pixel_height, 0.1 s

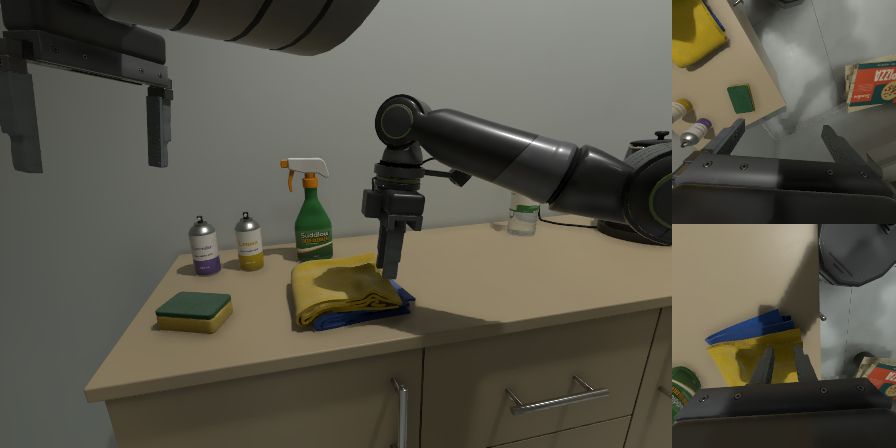R 68 208 463, -12 99 -2, 11 0 -99, 28. L -225 20 324, -15 99 -4, -37 -9 -92, 110. Camera 286, -1 29 96, 100 4 0

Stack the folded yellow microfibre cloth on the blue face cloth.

R391264077499495505499 L102156266
